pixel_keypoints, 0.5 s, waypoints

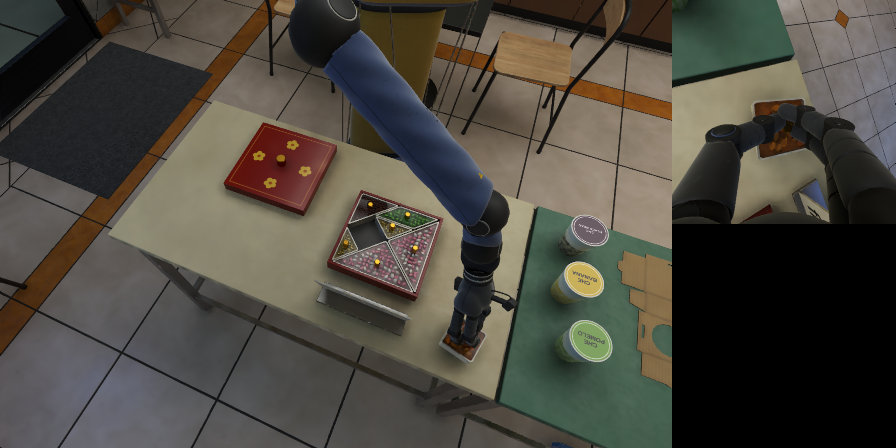R 322 265 922, 10 84 53, -70 43 -56, 0, tips 0 -9 174, 15 1 174, -15 19 178. Base. Camera 1817, 0 -48 -88

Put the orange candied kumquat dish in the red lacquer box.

R640605485637658487633666487t500517491i500491495m500480492 B500500500
